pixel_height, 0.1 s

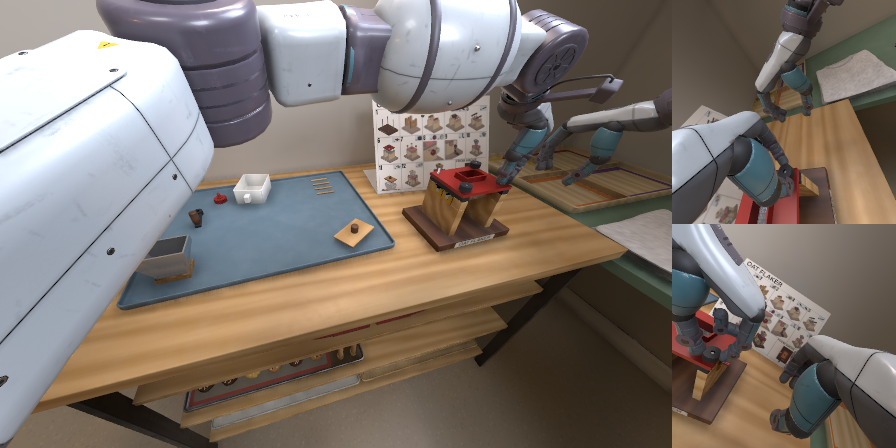R 530 234 500, -6 99 10, -22 -11 97, 45, tips 22 25 153, 29 90 155, 6 91 154. L 393 230 472, 0 100 0, -77 0 -64, 9, tips 20 -38 153, 24 -78 155, 9 -56 86. Camera 400, 0 62 78, 100 0 0

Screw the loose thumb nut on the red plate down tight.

R556169166500500500499t500499500 L507173170500500500491t496488498i506511497m500500500
